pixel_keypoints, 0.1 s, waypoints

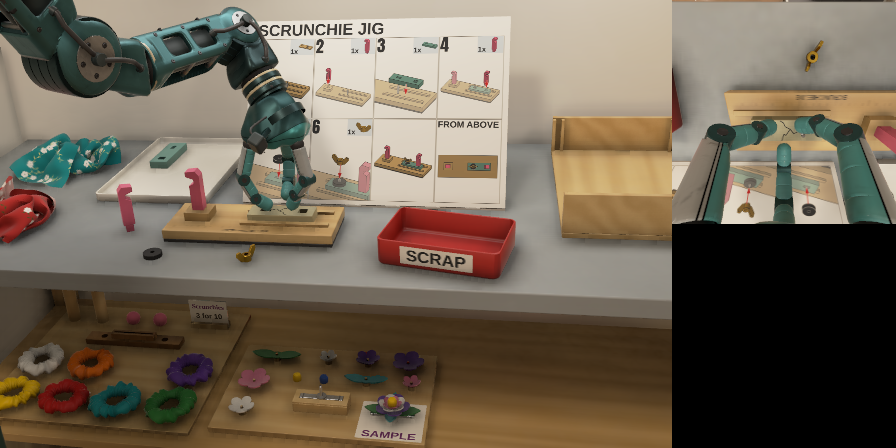R -79 -37 1209, 6 90 43, -75 -24 61, 27, tips 0 -19 150, 20 12 150, -21 12 150. Camera 541, -6 -90 -43

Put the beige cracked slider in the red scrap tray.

R440347501455467504438459499t500505500i496498499m504498500
